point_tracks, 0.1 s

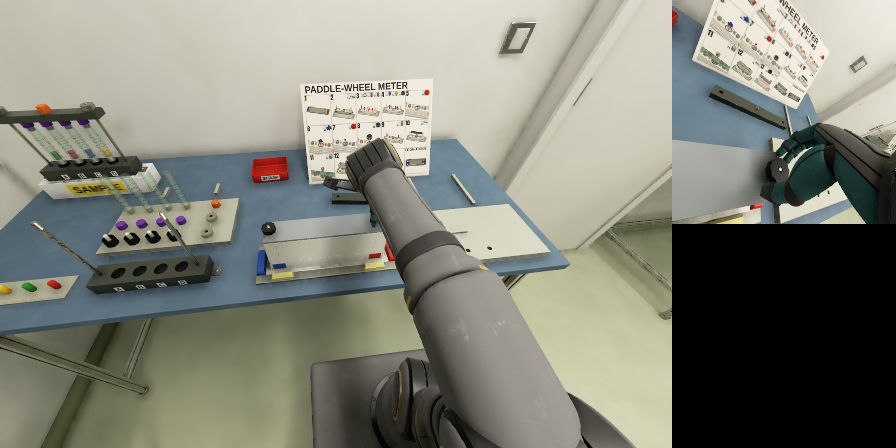R 96 -19 548, -1 68 73, 53 -61 58, 36, tips 13 15 105, 20 64 106, 5 64 105. Base. Head -7 47. Camera 529, 0 -68 -73
0: (387.3, 168.3, 0.461)
1: (372.9, 222.2, 0.532)
2: (383.9, 207.0, 0.565)
3: (0.013, 0.015, 0.105)
4: (0.020, 0.064, 0.106)
5: (0.005, 0.064, 0.105)
base: (0.000, 0.000, 0.000)
head: (-0.119, 0.822)

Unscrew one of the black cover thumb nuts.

0: (387.7, 168.3, 0.461)
1: (367.9, 217.9, 0.541)
2: (390.3, 210.9, 0.556)
